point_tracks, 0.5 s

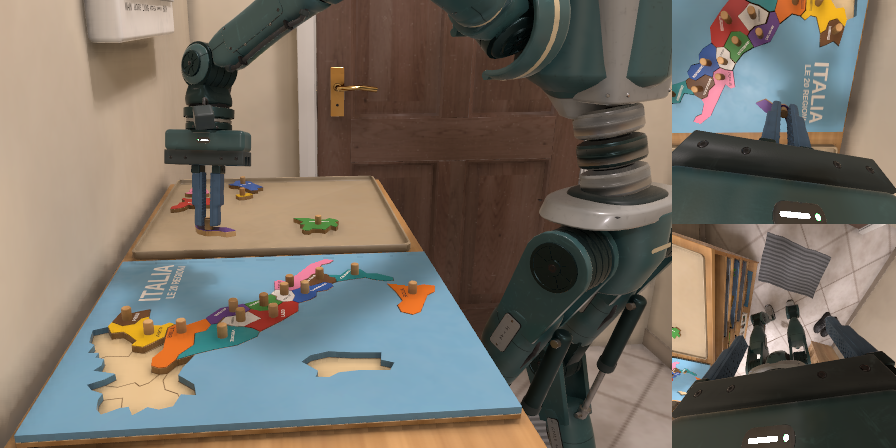R 370 -413 1364, 0 95 32, 81 -19 55, 110. L -181 -10 866, -3 100 8, -99 -4 10, 10. Base. Camera 375, 0 -95 -32
0: (506.4, -21.2, 1.326)
1: (481.8, 37.5, 1.328)
2: (520.5, 36.4, 1.400)
10: (207.9, 130.4, 0.857)
11: (196.4, 215.9, 0.868)
12: (217.4, 216.6, 0.865)
base: (0.000, 0.000, 0.000)

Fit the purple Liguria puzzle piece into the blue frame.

0: (506.4, -21.3, 1.325)
1: (481.7, 37.4, 1.328)
2: (520.5, 36.3, 1.400)
10: (200.6, 148.2, 0.752)
11: (186.7, 243.8, 0.768)
12: (200.0, 246.1, 0.761)
